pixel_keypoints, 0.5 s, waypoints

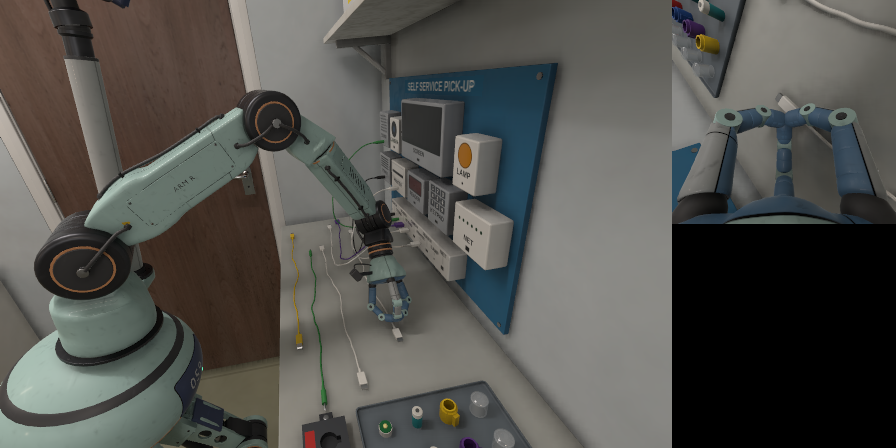R 138 223 708, 18 95 -26, -6 27 96, 0, tips 0 -6 134, 7 5 133, -7 4 134. Base. Camera 539, -9 -90 -42

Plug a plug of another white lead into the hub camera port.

R549570480560650491555643521t500487499i511506500m489506498 B500500500
